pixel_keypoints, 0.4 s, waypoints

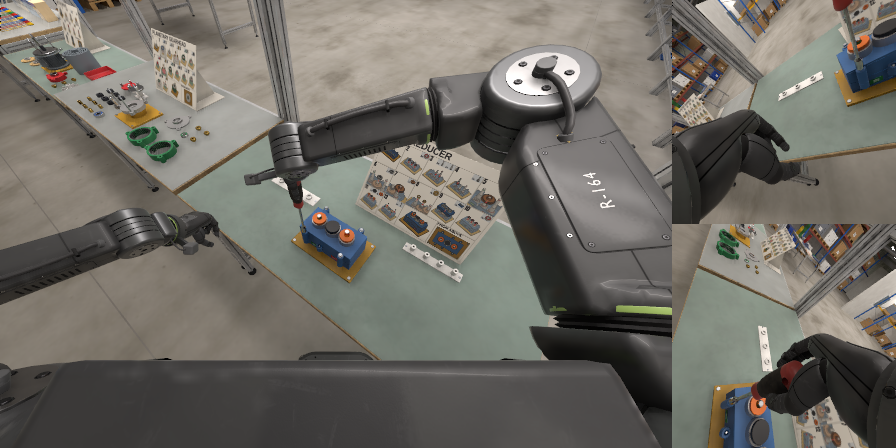R -100 -86 542, 1 56 83, -25 -80 55, 35, tips 12 15 104, 20 63 105, 5 62 105, -8 34 49, -18 35 44. L -322 37 586, 0 56 83, -17 82 -55, 10, tips 13 -24 105, 13 -56 106, 5 -37 62, -9 -34 55, -18 -33 50. Base. Head 0 56. Camera 1550, 0 -56 -83

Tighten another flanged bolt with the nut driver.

R449382497471450515447441481t500499500i500501500m500502500r500499504l500499505 L352478500375525504380514496t500501500i500500500m500501499r500500500l500500500 B500500501 E499500
